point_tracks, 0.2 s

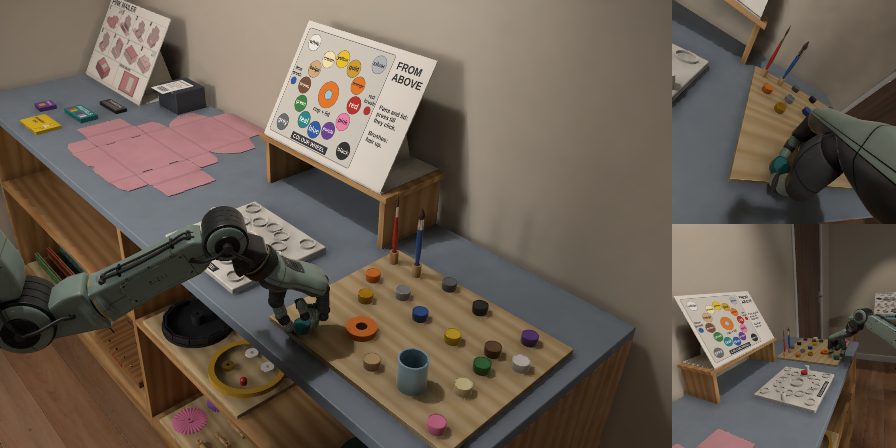R -63 179 1254, 2 85 52, 95 -18 25, 16, tips 20 31 148, 21 80 150, 8 53 89, -13 48 80. Base. Camera 831, 2 -86 -51
0: (297.9, 266.6, 1.192)
1: (291.9, 321.7, 1.250)
2: (310.4, 317.5, 1.259)
3: (0.020, 0.031, 0.148)
4: (0.021, 0.080, 0.150)
5: (0.008, 0.053, 0.089)
6: (-0.013, 0.048, 0.080)
base: (0.000, 0.000, 0.000)

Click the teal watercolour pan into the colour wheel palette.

0: (297.8, 266.6, 1.191)
1: (292.0, 321.6, 1.250)
2: (310.2, 317.5, 1.259)
3: (0.020, 0.030, 0.148)
4: (0.020, 0.080, 0.150)
